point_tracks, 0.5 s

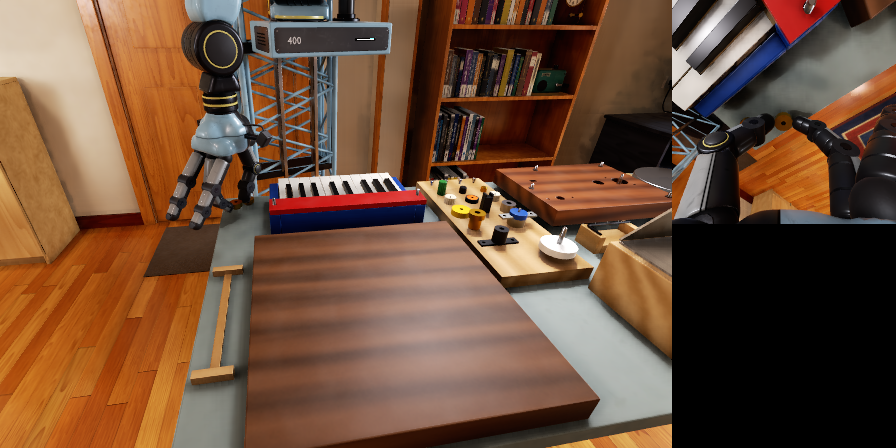R -207 -53 730, -1 86 51, -50 44 -75, 23, tips 0 -25 176, 30 124 158, 0 21 178, -30 124 157. Camera 337, 1 -86 -51
0: (225.4, 139.7, 0.669)
1: (241.3, 193.1, 0.746)
2: (226.4, 201.1, 0.714)
3: (0.000, -0.025, 0.176)
4: (0.030, 0.124, 0.158)
5: (0.000, 0.021, 0.178)
6: (-0.030, 0.124, 0.157)

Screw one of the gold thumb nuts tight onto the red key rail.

0: (222.8, 96.2, 0.622)
1: (236.5, 159.1, 0.693)
2: (227.6, 163.4, 0.673)
3: (0.000, -0.016, 0.173)
4: (0.030, 0.107, 0.170)
5: (0.000, 0.007, 0.173)
6: (-0.030, 0.108, 0.169)
